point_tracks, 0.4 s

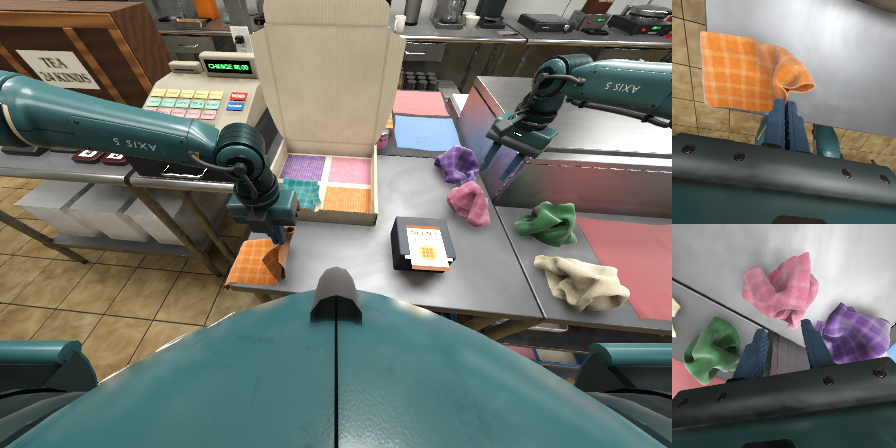R 401 -136 565, 0 61 79, -63 -61 47, 40. L -121 29 475, 5 62 79, 99 5 -10, 2. Base. Head 0 52. Camera 495, 0 -62 -79
0: (526.3, 123.0, 0.470)
1: (505.9, 175.0, 0.551)
2: (482.8, 163.2, 0.579)
10: (260.3, 196.6, 0.381)
11: (282.8, 237.0, 0.474)
12: (272.7, 236.5, 0.476)
base: (0.000, 0.000, 0.000)
head: (0.001, 0.908)

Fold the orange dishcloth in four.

0: (526.3, 123.0, 0.470)
1: (505.9, 175.0, 0.550)
2: (482.8, 163.2, 0.579)
10: (242.0, 187.3, 0.368)
11: (271.2, 230.9, 0.460)
12: (260.6, 230.6, 0.463)
head: (-0.002, 0.906)
